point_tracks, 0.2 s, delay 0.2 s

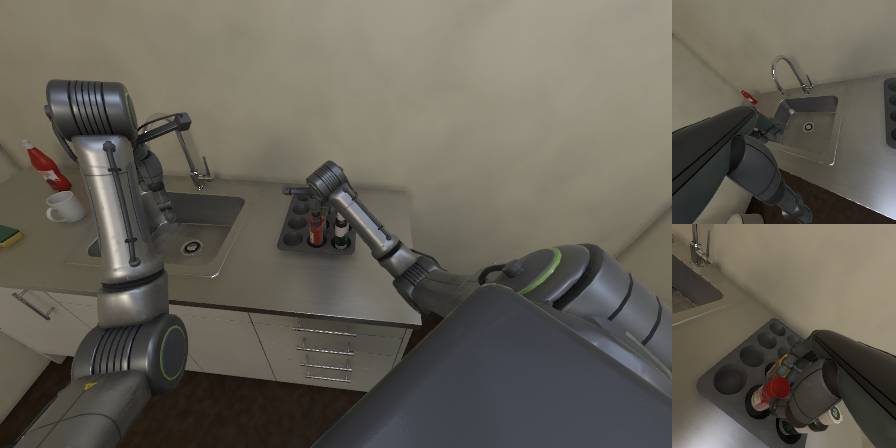R -64 -22 905, -8 73 68, -5 -69 73, 35, tips 18 28 147, 25 82 149, 5 81 149, -15 76 145, -33 78 130. L -362 -53 584, 0 73 69, 63 54 -57, 114, tips 18 13 147, 25 -124 148, 5 -124 149, -15 -125 145, -33 -123 122. Camera 749, 0 -72 -69
0: (316.4, 185.1, 0.824)
1: (314.9, 221.9, 0.885)
2: (314.9, 210.3, 0.926)
3: (0.018, 0.028, 0.147)
4: (0.025, 0.082, 0.149)
5: (0.005, 0.081, 0.149)
6: (-0.015, 0.076, 0.145)
7: (-0.033, 0.078, 0.130)
10: (129.7, 143.6, 0.501)
11: (168.3, 214.3, 0.546)
12: (150.1, 182.5, 0.622)
13: (0.018, 0.013, 0.147)
14: (0.025, -0.124, 0.148)
15: (0.005, -0.124, 0.149)
16: (-0.015, -0.125, 0.145)
17: (-0.033, -0.123, 0.122)

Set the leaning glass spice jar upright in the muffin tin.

0: (316.5, 160.0, 0.753)
1: (314.9, 203.6, 0.810)
2: (314.9, 188.7, 0.861)
3: (0.018, 0.021, 0.147)
4: (0.025, 0.090, 0.149)
5: (0.005, 0.089, 0.149)
6: (-0.015, 0.090, 0.145)
7: (-0.033, 0.093, 0.130)
10: (129.6, 143.6, 0.501)
11: (168.3, 214.4, 0.546)
12: (150.1, 182.4, 0.622)
